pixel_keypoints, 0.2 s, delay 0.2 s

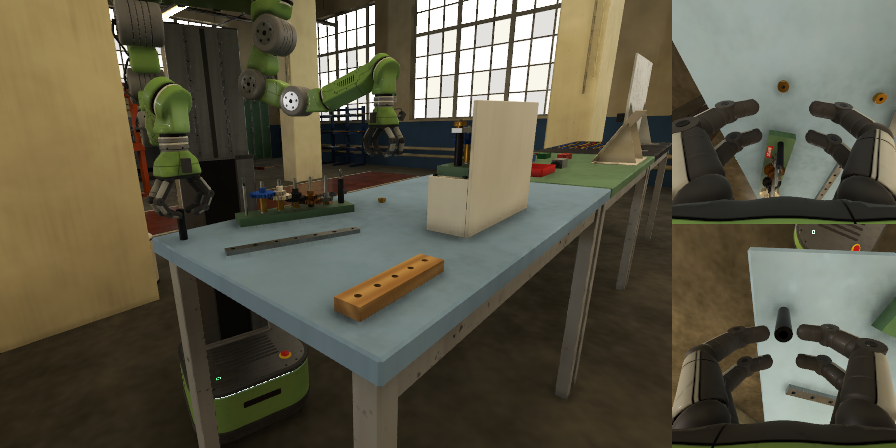R -346 -16 838, 3 96 27, 66 -22 71, 26, tips 18 -21 130, 18 21 130, -18 21 130, -18 -21 130. L 146 -208 1145, 2 96 27, 57 21 -79, 50, tips 18 33 132, 18 -33 132, -18 -32 132, -18 33 131. Base. Camera 1118, -3 -96 -27

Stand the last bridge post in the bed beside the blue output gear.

R341412502341493505357488499t500501500i500500500m500500500r500500500 L546339500554400497537398503t500500500i500500500m500500500r500500500 B500500500
